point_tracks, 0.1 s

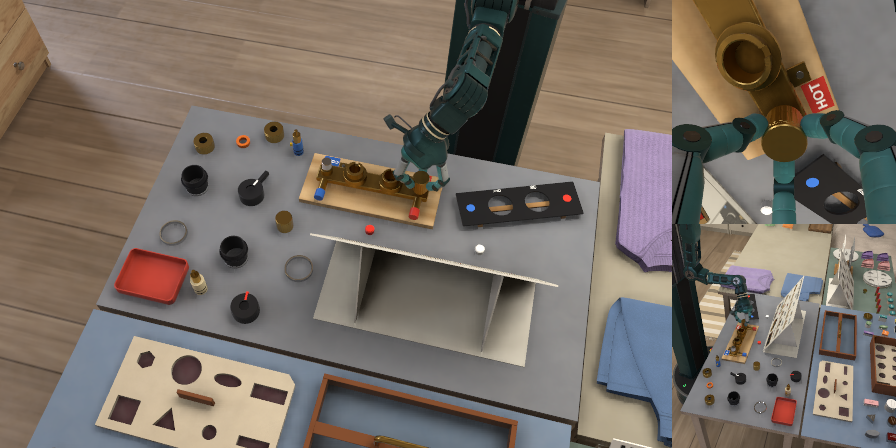R 182 -95 1519, 3 53 85, 94 -30 15, 30, tips 0 -24 153, 21 12 152, -19 11 152. Base. Camera 1321, -3 -52 -85
0: (424.8, 142.8, 1.417)
1: (409.7, 181.5, 1.515)
2: (431.5, 174.7, 1.523)
3: (0.000, -0.024, 0.153)
4: (0.021, 0.012, 0.152)
5: (-0.019, 0.011, 0.152)
base: (0.000, 0.000, 0.000)

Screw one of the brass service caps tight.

0: (425.3, 142.7, 1.417)
1: (412.8, 178.9, 1.518)
2: (429.2, 176.6, 1.520)
3: (0.000, -0.011, 0.147)
4: (0.007, 0.004, 0.146)
5: (-0.007, 0.004, 0.145)
